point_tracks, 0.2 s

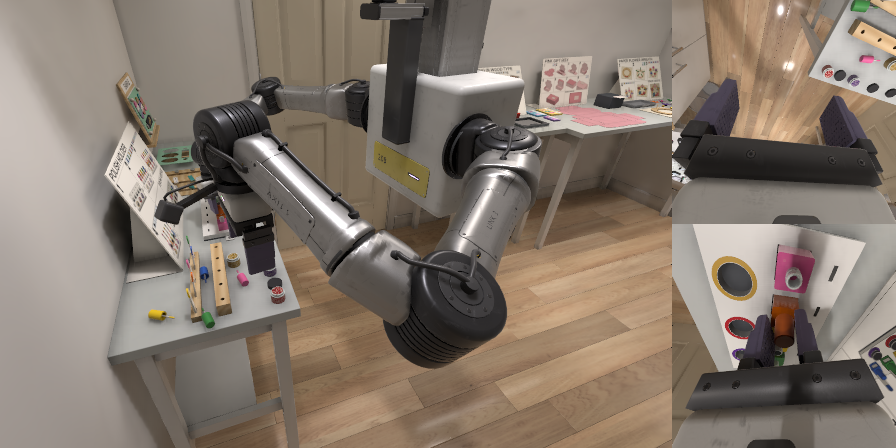R -357 -53 1087, 0 84 54, -77 34 -54, 26. L -131 31 542, 0 85 53, -47 -47 74, 94. Base. Camera 601, 0 -85 -53
0: (211.7, 169.5, 1.023)
1: (225.8, 203.3, 1.099)
2: (211.7, 207.9, 1.075)
10: (238.2, 171.1, 0.478)
11: (239.4, 225.7, 0.584)
12: (261.4, 264.1, 0.500)
base: (0.000, 0.000, 0.000)

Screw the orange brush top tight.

0: (211.4, 169.3, 1.022)
1: (223.3, 202.0, 1.104)
2: (214.1, 208.8, 1.069)
10: (238.1, 171.0, 0.478)
11: (239.3, 225.6, 0.584)
12: (261.4, 264.0, 0.500)
